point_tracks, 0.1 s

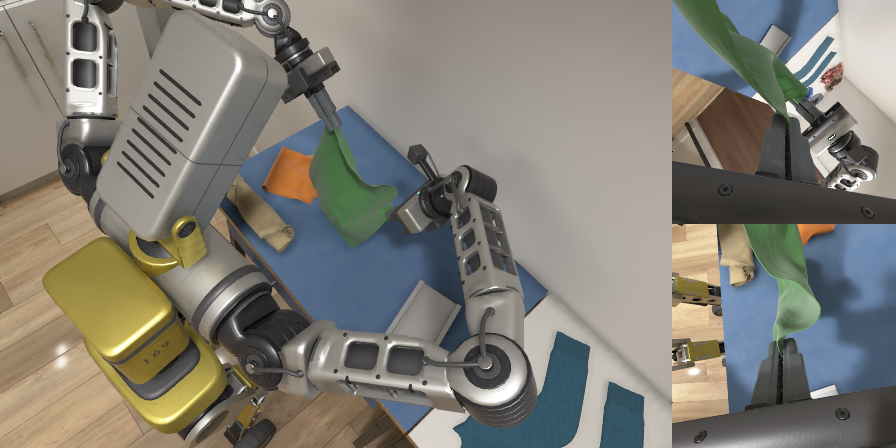R 110 -19 881, -44 16 88, 68 -58 44, 2. L -5 -190 865, 51 81 30, 80 -31 -52, 2. Base. Camera 1789, 11 -52 -85
0: (432.3, 200.6, 0.775)
1: (389.3, 216.4, 0.876)
2: (396.5, 209.9, 0.886)
10: (298.0, 62.9, 0.828)
11: (336.8, 119.0, 0.859)
12: (327.6, 123.9, 0.870)
base: (0.000, 0.000, 0.000)

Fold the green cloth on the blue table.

0: (437.2, 197.2, 0.766)
1: (395.6, 216.7, 0.868)
2: (402.3, 210.3, 0.878)
10: (296.3, 66.5, 0.838)
11: (337.1, 120.2, 0.863)
12: (327.2, 126.4, 0.873)
